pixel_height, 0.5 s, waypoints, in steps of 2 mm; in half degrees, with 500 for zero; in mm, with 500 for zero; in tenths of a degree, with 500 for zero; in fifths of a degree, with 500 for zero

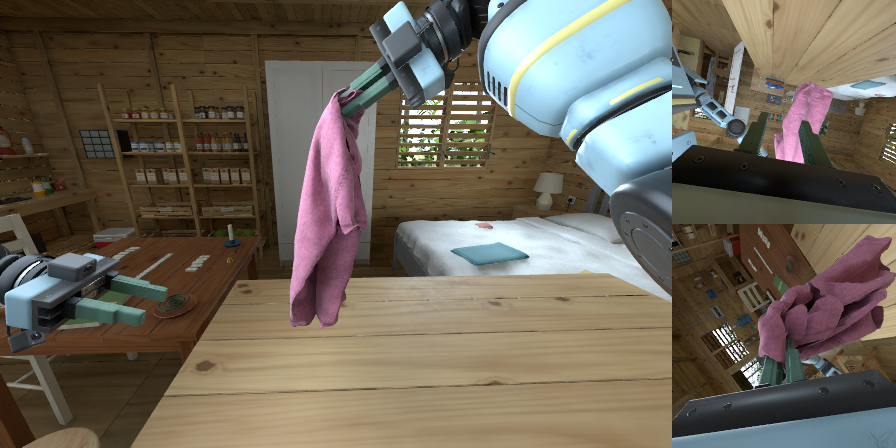R 18 -52 411, -80 54 26, 43 82 -37, 6. L -271 221 309, 95 31 7, -7 0 100, 44. Base. Head 0 18. Camera 1325, 0 31 95, 100 0 0

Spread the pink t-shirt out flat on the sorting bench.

R347106687475514507500 L146303552499500500501 B500500500 E500502
